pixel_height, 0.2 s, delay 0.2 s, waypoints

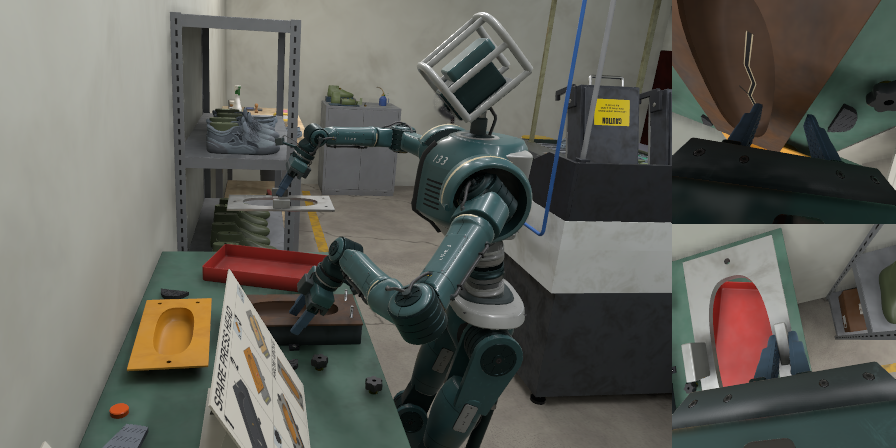R -149 477 1749, -49 87 -7, -13 0 99, 14. L -57 629 1191, -50 86 11, 13 20 -97, 58. Base. Camera 697, 2 31 95, 100 -6 0

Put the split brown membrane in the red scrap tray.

R280190222500500500486 L292322058498501500500 B500500500
